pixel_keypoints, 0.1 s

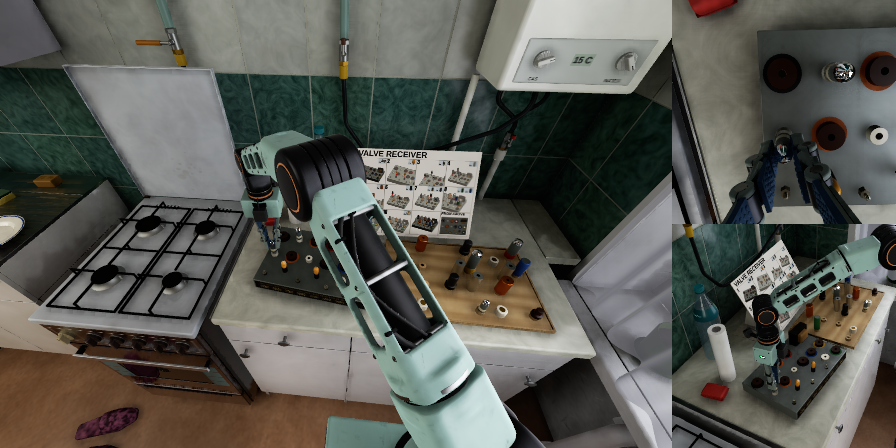R -195 53 823, 0 73 69, 100 -1 1, 18. Base. Camera 712, 0 -72 -69

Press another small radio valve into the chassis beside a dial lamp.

R429483507432527507440526507 B500500500
